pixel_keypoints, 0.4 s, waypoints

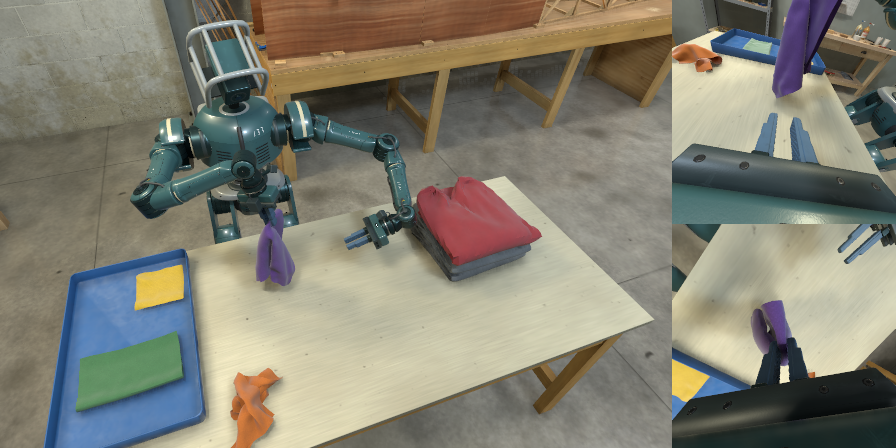R -195 -9 1204, 22 71 67, 93 5 -35, 12. L 44 63 1345, -91 42 6, -26 -67 69, 20. Base. Camera 1938, 0 -71 -70

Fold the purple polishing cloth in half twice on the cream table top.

R418442502429487500435490499 L545505500
